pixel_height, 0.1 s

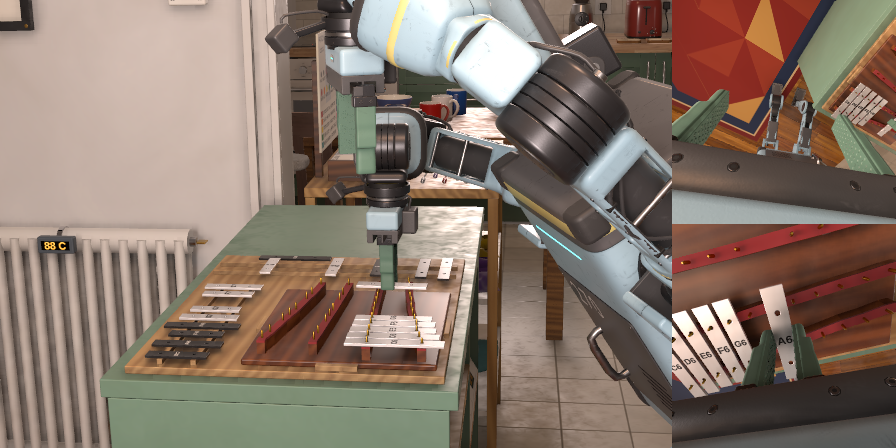R 67 513 1653, 1 100 1, 20 -1 98, 19. L 16 235 1240, 0 100 0, -15 0 99, 110. Base. Camera 600, -1 25 97, 100 3 0

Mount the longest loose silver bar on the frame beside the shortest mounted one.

R389291076500497501481 L355151366 B500500500
